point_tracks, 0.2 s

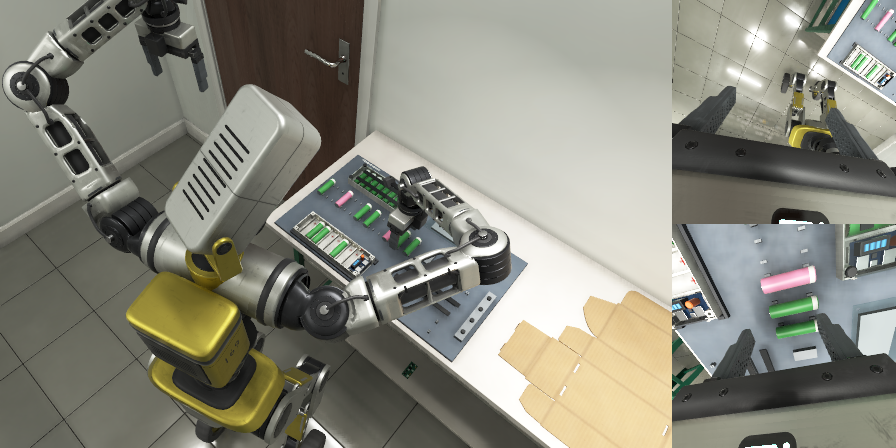R 178 29 1242, -2 60 80, 67 -59 46, 76. L -334 -315 1009, -2 60 80, 90 36 -25, 110. Base. Camera 1076, 2 -60 -80
0: (409.4, 205.3, 1.146)
1: (391.5, 245.1, 1.220)
2: (413.6, 223.1, 1.264)
10: (163.0, 23.2, 0.913)
11: (203.8, 84.5, 0.993)
12: (154.2, 67.3, 1.025)
base: (0.000, 0.000, 0.000)

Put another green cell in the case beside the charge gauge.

0: (419.5, 210.0, 1.152)
1: (401.2, 249.4, 1.226)
2: (422.9, 227.4, 1.270)
10: (163.2, 23.2, 0.913)
11: (203.9, 84.5, 0.993)
12: (154.3, 67.3, 1.025)
